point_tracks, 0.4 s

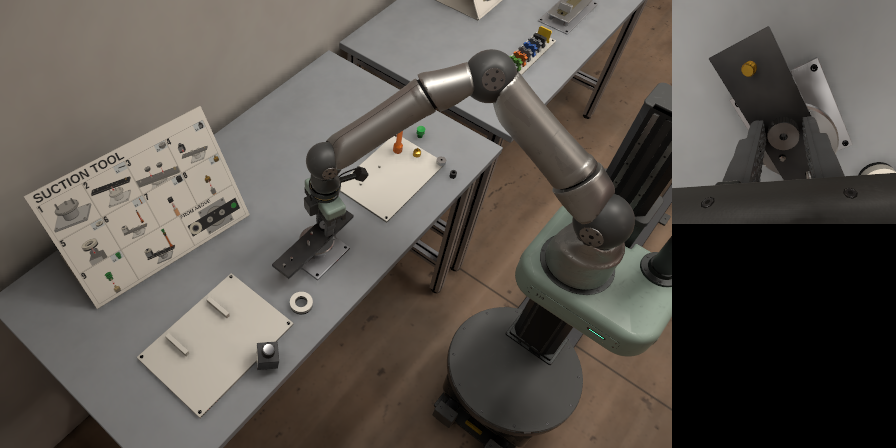R -26 2 1442, -1 59 81, 48 71 -51, 31. Base. Camera 1249, 1 -59 -81
0: (323.9, 191.6, 1.345)
1: (318.8, 216.1, 1.456)
2: (329.2, 231.7, 1.429)
base: (0.000, 0.000, 0.000)

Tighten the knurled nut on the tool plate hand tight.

0: (323.8, 191.2, 1.346)
1: (313.1, 221.9, 1.445)
2: (334.6, 225.1, 1.441)
